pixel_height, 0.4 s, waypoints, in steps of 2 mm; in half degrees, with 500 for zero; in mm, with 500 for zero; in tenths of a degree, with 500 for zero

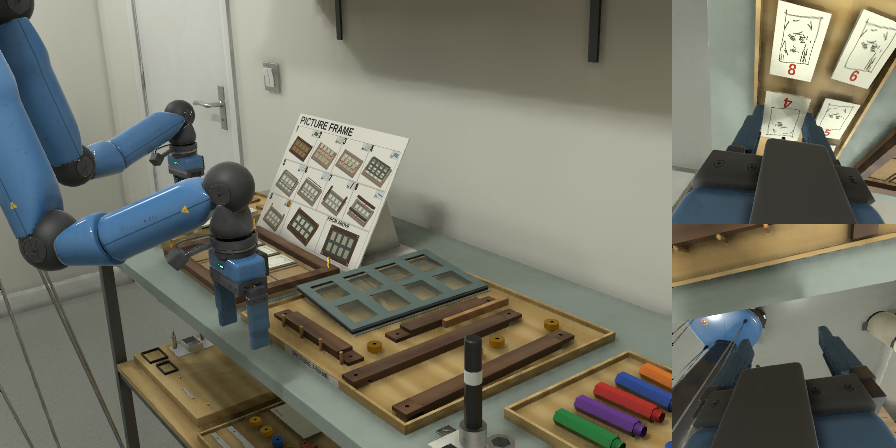R -170 529 1116, 0 100 0, 56 0 -83, 94. L -402 568 1954, 0 100 0, 65 0 -76, 55. Base. Camera 1470, -2 31 95, 100 5 0

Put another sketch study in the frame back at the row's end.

R242327470 L196204456500553500495
